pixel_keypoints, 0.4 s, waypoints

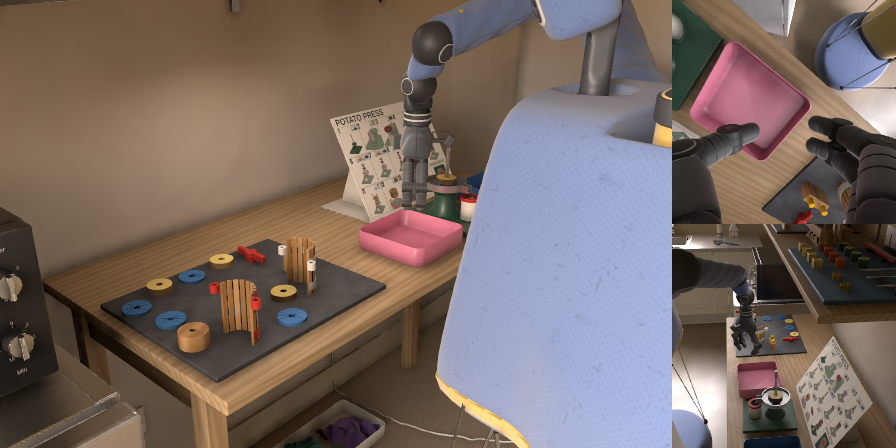R 179 -55 1473, 1 92 38, -12 38 -92, 58, tips 0 -41 167, 15 39 168, -15 39 167. Base. Camera 645, 0 -93 -37

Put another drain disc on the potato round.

R546409421538480423553499422t500500500i500501501m500500501 B500500500
